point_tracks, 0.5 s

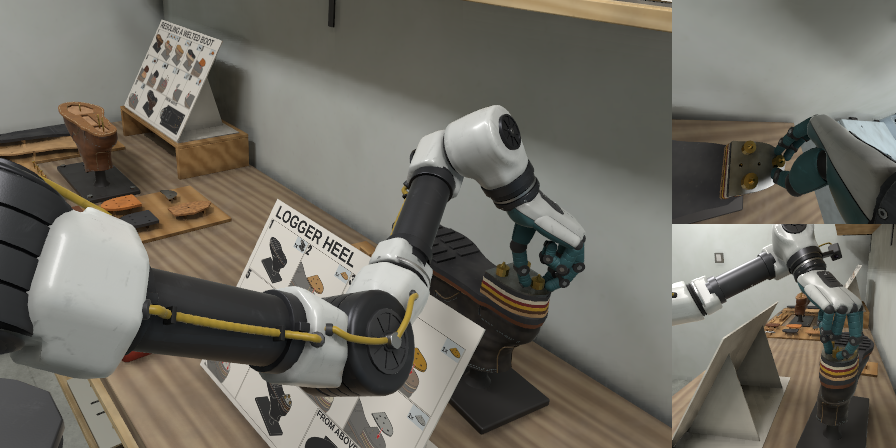R 276 74 829, -4 90 44, 100 4 -1, 17, tips 15 30 124, 24 61 126, 6 61 125, -10 43 56, -22 42 51. Base. Camera 658, 4 -90 -44
0: (555.1, 196.4, 0.777)
1: (524.5, 276.9, 0.830)
2: (551.5, 278.1, 0.829)
3: (0.015, 0.030, 0.124)
4: (0.024, 0.061, 0.126)
5: (0.006, 0.061, 0.125)
6: (-0.010, 0.043, 0.056)
7: (-0.022, 0.042, 0.051)
base: (0.000, 0.000, 0.000)

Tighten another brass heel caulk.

0: (555.9, 195.9, 0.777)
1: (533.9, 283.3, 0.814)
2: (542.5, 271.0, 0.845)
3: (0.015, 0.029, 0.124)
4: (0.024, 0.064, 0.126)
5: (0.006, 0.064, 0.126)
6: (-0.010, 0.041, 0.061)
7: (-0.021, 0.040, 0.055)
